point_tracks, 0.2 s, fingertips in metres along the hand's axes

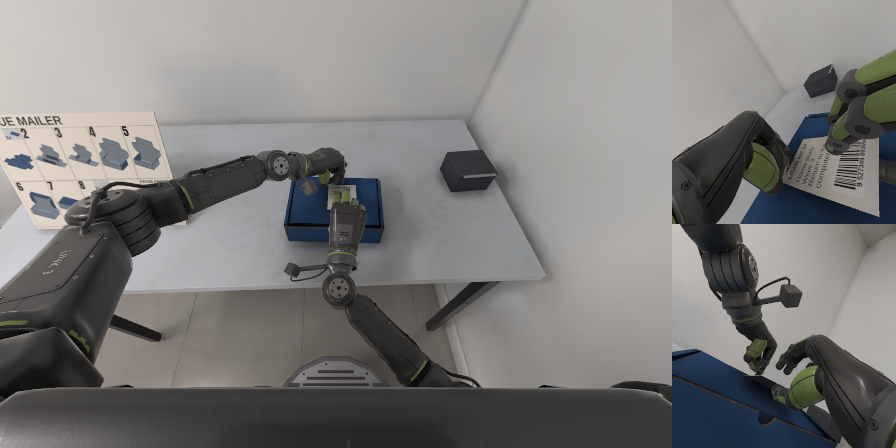R 14 -49 642, 7 -47 88, 8 -88 -47, 23, tips 15 28 124, 24 66 126, 6 65 125, -10 40 66, -22 39 59. L 16 -125 730, 39 37 84, -68 73 -1, 0, tips 21 -44 80, 19 -39 121, 6 -43 75, -10 -40 66, -23 -38 60. Base. Head 0 55. Camera 1419, 0 -57 -82
0: (337.6, 226.6, 0.537)
1: (340.0, 211.1, 0.652)
2: (341.6, 195.4, 0.632)
3 thumb: (0.015, 0.028, 0.124)
4 index: (0.024, 0.066, 0.126)
5 middle: (0.006, 0.065, 0.125)
6 ring: (-0.010, 0.040, 0.066)
7 little: (-0.022, 0.039, 0.059)
10: (322.5, 153.5, 0.628)
11: (338.3, 181.4, 0.730)
12: (343.2, 176.2, 0.730)
13 thumb: (0.021, -0.044, 0.080)
14 index: (0.019, -0.039, 0.121)
15 middle: (0.006, -0.043, 0.075)
16 ring: (-0.010, -0.040, 0.066)
17 little: (-0.023, -0.038, 0.060)
base: (0.000, 0.000, 0.000)
head: (0.000, 0.961)

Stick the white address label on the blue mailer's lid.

0: (337.5, 226.5, 0.537)
1: (339.9, 211.0, 0.653)
2: (341.5, 195.3, 0.633)
4 index: (0.024, 0.065, 0.126)
7 little: (-0.021, 0.039, 0.059)
10: (322.3, 151.6, 0.622)
11: (338.2, 180.2, 0.723)
12: (343.1, 175.1, 0.723)
13 thumb: (0.020, -0.044, 0.081)
14 index: (0.018, -0.043, 0.123)
17 little: (-0.022, -0.039, 0.061)
